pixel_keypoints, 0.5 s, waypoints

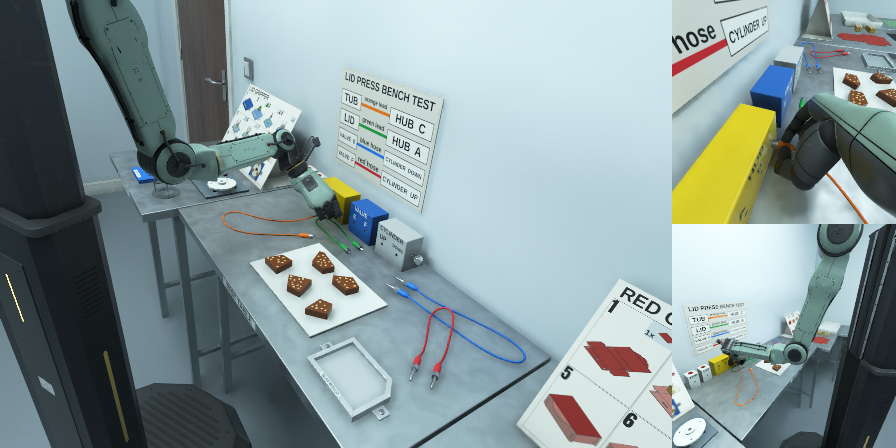R -10 -31 1303, 30 60 74, 51 55 -66, 0, tips 21 43 128, 24 68 132, 8 54 76, -13 52 68. Base. Camera 641, 8 -87 -49

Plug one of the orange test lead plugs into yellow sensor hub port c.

R484443501495480501498485501t506526483i506474480m500500500r500499500 B500500500
